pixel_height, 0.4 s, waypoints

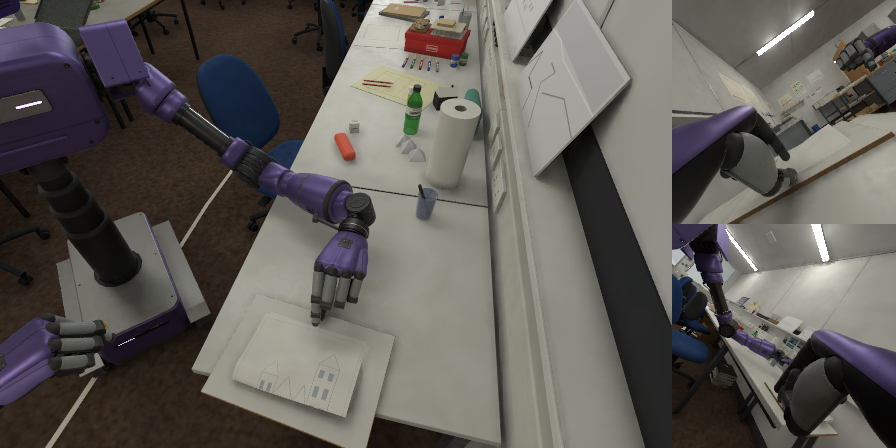R -546 844 416, 53 72 45, 55 -69 46, 0, tips 37 77 141, 30 82 217, 11 76 130, -17 70 116, -39 68 105. L -49 927 528, -23 71 -67, 18 70 69, 8, tips 27 -57 217, 27 -106 219, 11 -77 126, -17 -72 111, -38 -69 102. Camera 977, 0 73 68, 100 0 0

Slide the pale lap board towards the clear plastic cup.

R105339132500500500500t500500500i500502500m500500500r500499500l500500500 L320308061526503490499t500500500i500500500m499501505r500500503l501501502
